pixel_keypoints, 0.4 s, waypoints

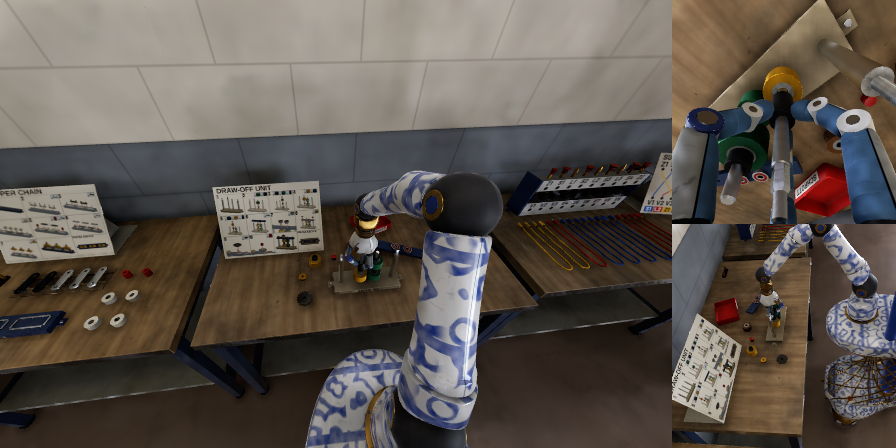R 89 135 793, 0 74 68, -44 -61 66, 19, tips 0 -19 145, 14 7 145, -16 9 145. Base. Camera 1622, 0 -73 -68

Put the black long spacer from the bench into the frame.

R527524511526562517522555504t500506498i491495495m508497497 B500500500
